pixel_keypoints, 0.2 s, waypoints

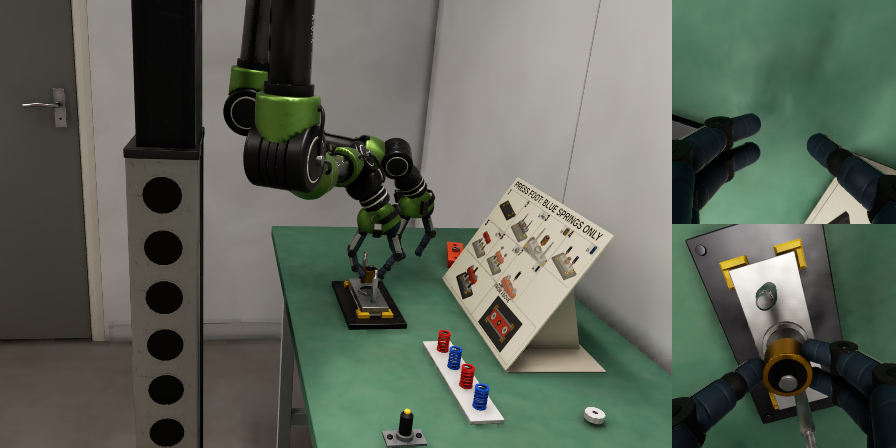R 76 100 1302, -11 95 30, -99 -11 -2, 25, tips 0 -21 145, 12 21 146, -12 22 146. L 178 63 1474, -10 95 29, 91 -3 41, 33, tips 0 25 145, 12 -25 147, -12 -24 147. Base. Camera 1366, 7 -95 -30

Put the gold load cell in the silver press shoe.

R542501504541582504527579504t500514496i500488496m500487495 L579466500583537501562538499t500500500m500500500 B500500500
